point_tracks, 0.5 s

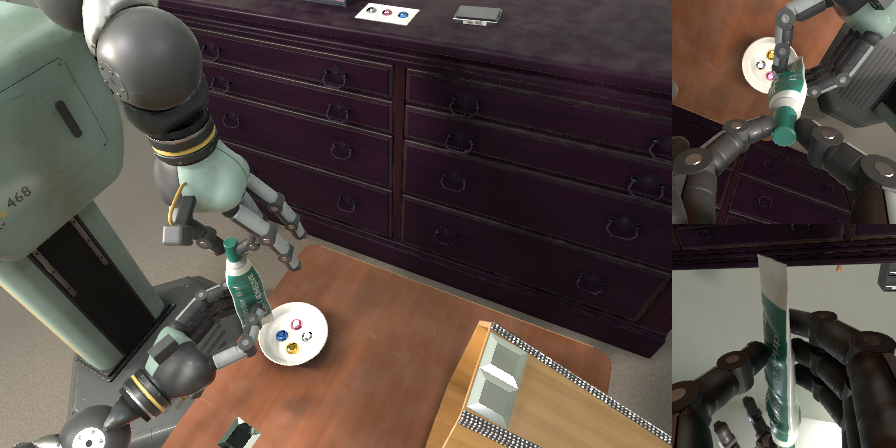R -124 112 633, 67 -60 44, -74 -46 50, 11, tips 0 -19 143, 23 7 146, 0 9 147, -23 10 148. L -124 24 536, 9 66 74, -99 -1 13, 11, tips 0 15 144, 23 -78 145, 0 -13 146, -23 -78 145. Camera 698, -8 -66 -75
0: (174.2, 367.6, 0.580)
1: (252.7, 309.8, 0.625)
2: (238.5, 297.7, 0.640)
3: (0.000, -0.019, 0.143)
4: (0.023, 0.007, 0.146)
5: (0.000, 0.009, 0.147)
6: (-0.023, 0.010, 0.148)
10: (196.4, 166.5, 0.446)
11: (216.7, 243.2, 0.538)
12: (241.9, 243.6, 0.533)
13: (0.000, 0.015, 0.144)
14: (0.023, -0.078, 0.145)
15: (0.000, -0.013, 0.146)
16: (-0.023, -0.078, 0.145)

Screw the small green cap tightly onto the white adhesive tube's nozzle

0: (174.4, 367.8, 0.579)
1: (250.1, 307.4, 0.627)
2: (240.8, 299.6, 0.637)
3: (0.000, -0.013, 0.142)
4: (0.023, -0.001, 0.142)
5: (0.000, 0.002, 0.144)
6: (-0.023, 0.002, 0.144)
10: (196.8, 167.3, 0.447)
11: (173.6, 242.9, 0.546)
12: (287.4, 245.2, 0.527)
13: (0.000, 0.072, 0.147)
14: (0.023, -0.074, 0.146)
15: (0.000, -0.067, 0.149)
16: (-0.023, -0.074, 0.146)
